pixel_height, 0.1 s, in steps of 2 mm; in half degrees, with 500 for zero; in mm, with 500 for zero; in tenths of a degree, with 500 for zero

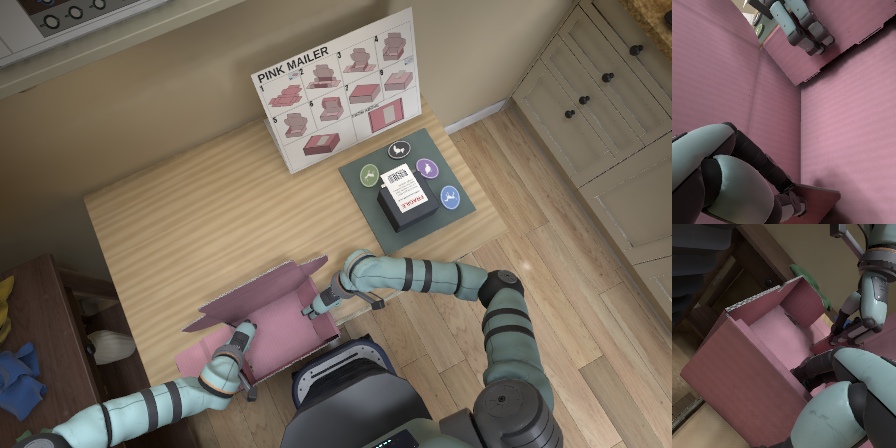R -32 1033 74, -7 100 -4, -87 -8 -48, 53, tips 13 11 105, 18 77 105, 4 76 105. L -218 1018 12, -20 98 9, -39 0 -92, 0, tips 12 -33 104, 14 -42 105, 5 -38 53. Base. Camera 1940, 0 96 27, 100 0 0

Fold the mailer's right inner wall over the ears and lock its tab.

R324306452500500499496t500503500i500499500m500499500 L245332460500500500500t507463476i508535474m500500500 B500500500
